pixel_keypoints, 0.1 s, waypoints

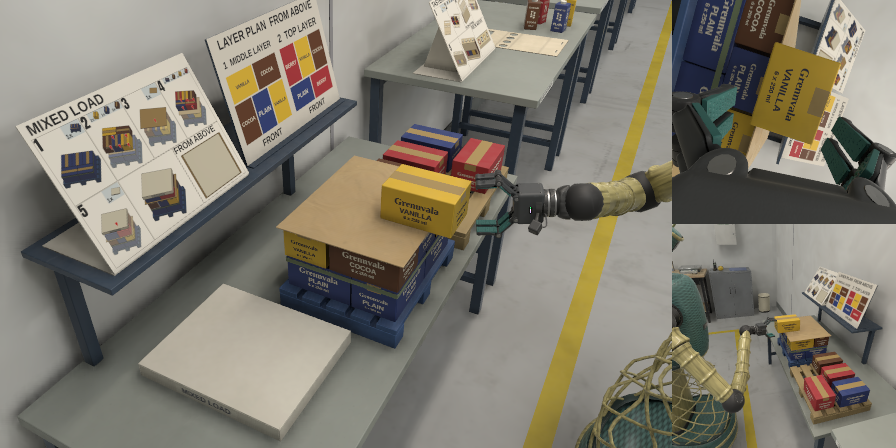R 323 -43 1388, -98 2 22, -14 -83 -54, 112. Base. Camera 1040, 0 -83 -56

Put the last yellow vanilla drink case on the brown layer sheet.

R692481468639519486634440488 B500500500
